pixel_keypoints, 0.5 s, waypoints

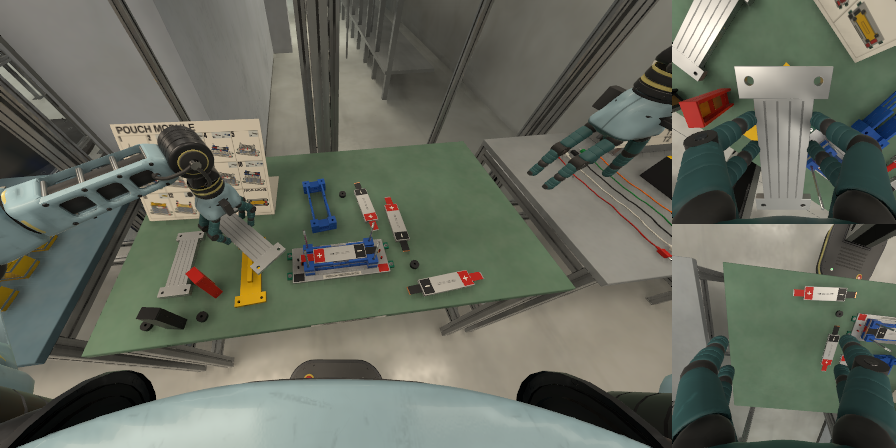R 440 -100 415, 0 58 82, -97 20 -14, 112, tips 19 -66 131, 19 66 131, -19 66 131, -19 -66 131. L -251 7 555, -1 58 82, 64 -62 44, 50, tips 19 33 131, 19 -34 131, -19 -34 131, -19 33 131. Base. Head 0 54. Camera 620, 0 -58 -81

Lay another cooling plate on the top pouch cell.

R807320501t500500500i500500500m500500500r500500500 L460455471469493477465521474t500487497i500520495m500520495r500480495 B500500500
